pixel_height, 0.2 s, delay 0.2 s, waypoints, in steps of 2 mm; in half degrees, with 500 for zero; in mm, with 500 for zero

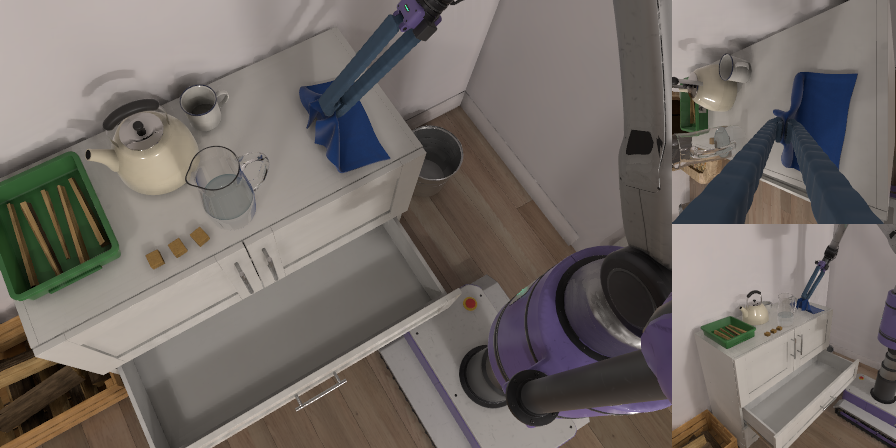R 3 1065 722, -59 78 -22, 73 63 27, 4. Camera 2021, 1 93 37, 100 -1 0

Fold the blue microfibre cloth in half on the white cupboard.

R344103470497500508498
